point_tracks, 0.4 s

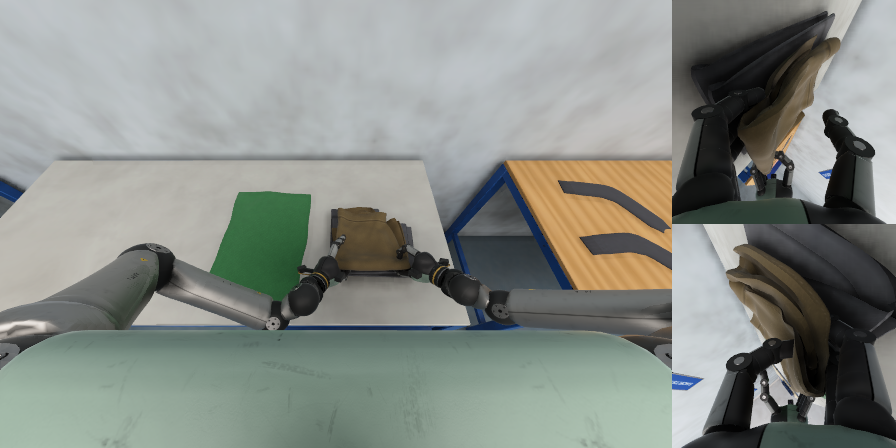R 205 97 747, -51 -29 81, 4 93 36, 0, tips 0 9 127, 23 30 147, 0 24 151, -23 25 148. L 21 101 737, 43 -35 84, -4 -93 -37, 74, tips 0 57 148, 23 -30 147, 0 -34 147, -23 -35 147. Base. Head 0 58. Camera 1564, 0 -53 -85
0: (426.6, 268.3, 0.649)
1: (396.6, 249.3, 0.743)
2: (396.3, 254.7, 0.751)
3: (0.000, 0.009, 0.127)
4: (0.023, 0.030, 0.147)
5: (0.000, 0.024, 0.151)
6: (-0.023, 0.025, 0.148)
10: (324.4, 273.3, 0.637)
11: (341.0, 241.0, 0.720)
12: (341.8, 266.1, 0.755)
13: (0.000, 0.057, 0.148)
14: (0.023, -0.030, 0.147)
15: (0.000, -0.034, 0.147)
16: (-0.023, -0.035, 0.147)
base: (0.000, 0.000, 0.000)
head: (0.001, 1.012)

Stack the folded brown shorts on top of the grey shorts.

0: (426.7, 268.4, 0.649)
1: (396.9, 244.7, 0.737)
2: (396.1, 259.3, 0.756)
3: (0.000, -0.025, 0.147)
4: (0.023, 0.029, 0.147)
5: (0.000, 0.035, 0.148)
6: (-0.023, 0.034, 0.147)
10: (324.4, 273.3, 0.637)
11: (341.0, 239.4, 0.718)
12: (341.8, 267.6, 0.757)
13: (0.000, 0.070, 0.147)
14: (0.023, -0.029, 0.147)
15: (0.000, -0.035, 0.147)
16: (-0.023, -0.033, 0.147)
